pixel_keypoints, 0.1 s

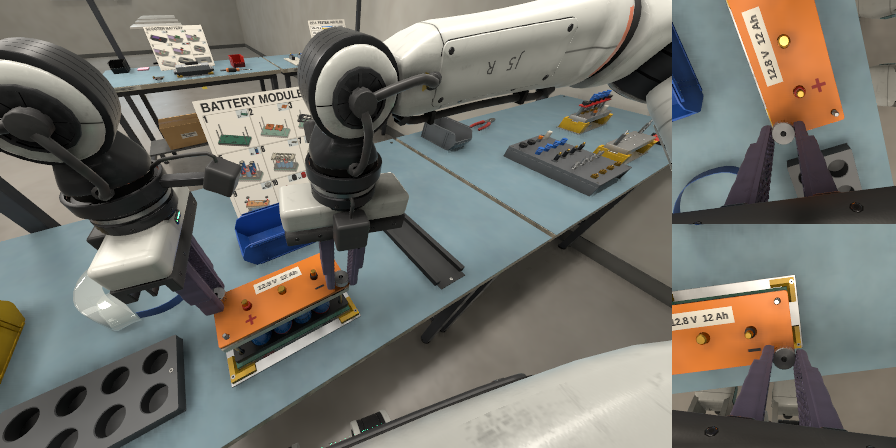R 8 82 346, 1 70 71, 98 -15 15, 24. L -180 105 327, 1 70 71, 31 67 -67, 24. Base. Camera 426, 0 -70 -71

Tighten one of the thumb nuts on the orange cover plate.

R505495501493580504514575498 L332526504376621514377589494 B500500500
